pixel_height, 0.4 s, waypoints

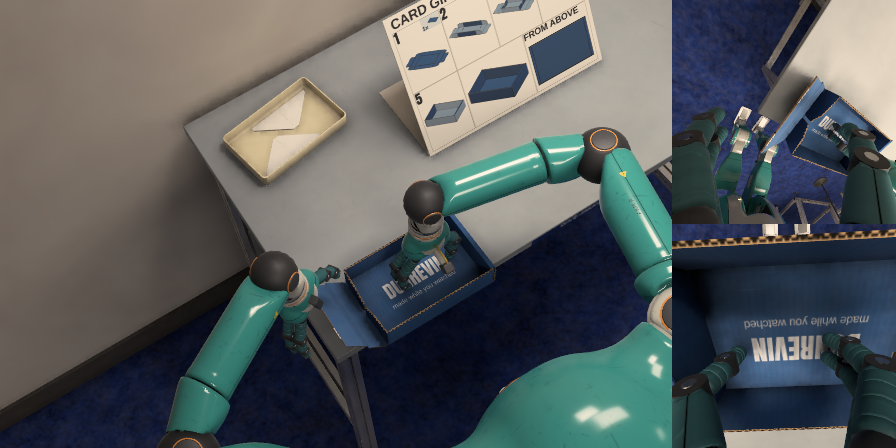R 5 1657 834, -1 100 0, -85 -1 -52, 84, tips 0 -51 146, 12 50 146, -12 50 147. L -186 1556 707, 16 97 17, 43 -22 87, 126, tips 0 73 145, 12 -72 147, -12 -72 146. Base. Camera 1676, -9 87 49, 100 10 0

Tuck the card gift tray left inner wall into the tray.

R426268009500500499504t500500500i500504500m500504500 L304318115515530492476t500490500i500519500m500519500
